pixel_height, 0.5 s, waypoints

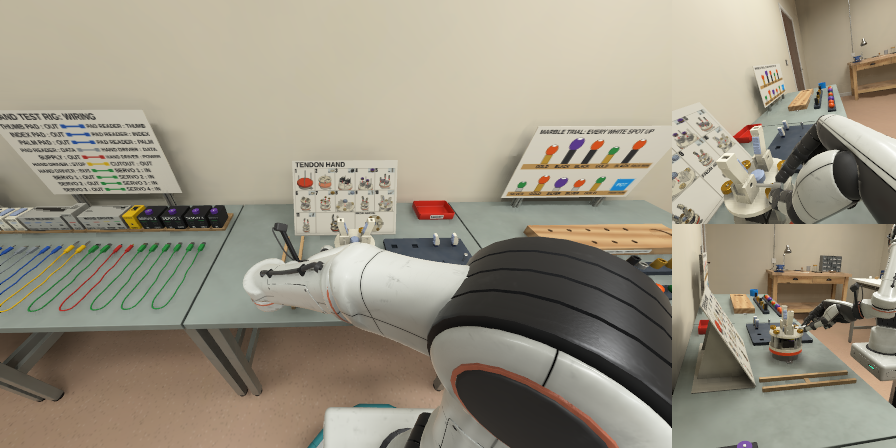R 31 498 495, 13 61 78, 98 -18 -2, 0, tips 21 51 176, 23 80 178, 9 65 89, -15 60 80, -31 59 72. Base. Camera 620, 0 62 78, 100 0 0

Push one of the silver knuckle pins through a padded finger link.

R344247123501500500499t501509498i501493497m500500500r500500501l501500500 B500500500
